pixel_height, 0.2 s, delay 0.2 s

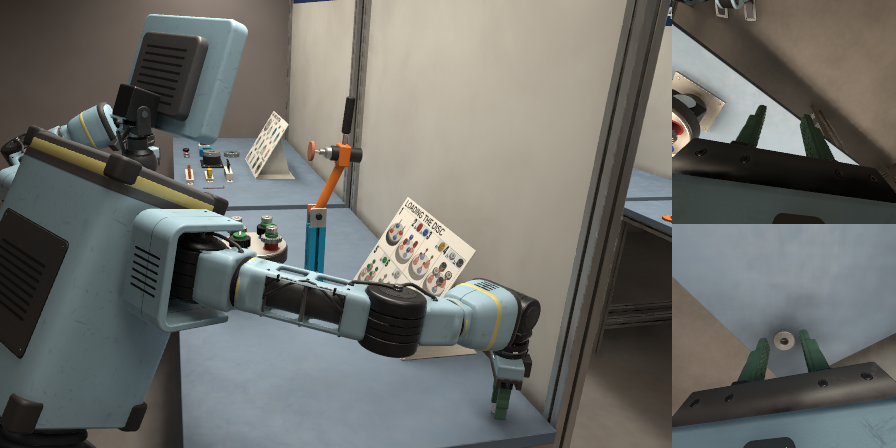R 363 691 982, 0 100 0, 14 0 99, 43. L -510 464 1589, 1 100 0, -66 1 75, 48. Base. Camera 719, 2 32 95, 100 -6 0

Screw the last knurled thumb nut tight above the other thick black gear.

R498409017500500501500 L144187255 B500500500
